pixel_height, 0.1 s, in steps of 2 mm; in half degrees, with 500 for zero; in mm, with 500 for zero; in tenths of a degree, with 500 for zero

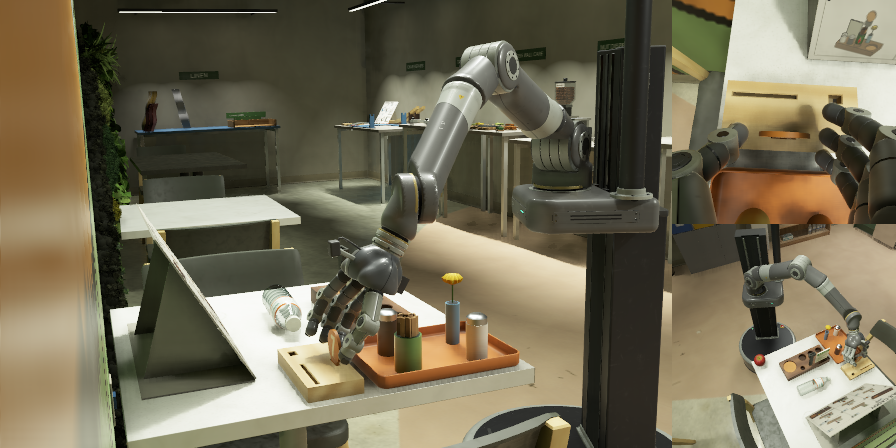R -11 420 1168, -51 84 -18, -33 0 94, 80, tips 0 -52 176, 30 50 178, 0 51 178, -30 50 178. Base. Camera 1214, -1 18 98, 100 3 0

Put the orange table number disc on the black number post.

R337339397500500500494t500505500i500495500m500495500r500495500 B500500500
